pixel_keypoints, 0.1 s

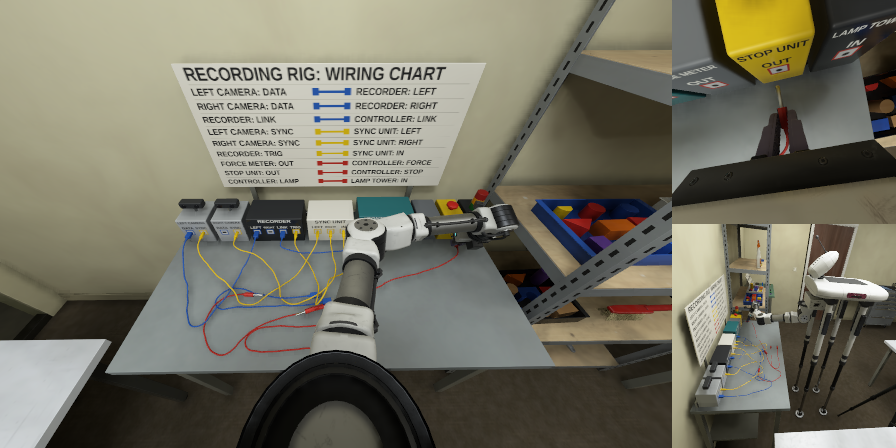R 423 66 785, 0 35 94, 100 -2 0, 12. Base. Head 0 46. Camera 672, 0 -70 -72

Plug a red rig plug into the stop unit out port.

R639505509616523507622523507 B500500500 E501500
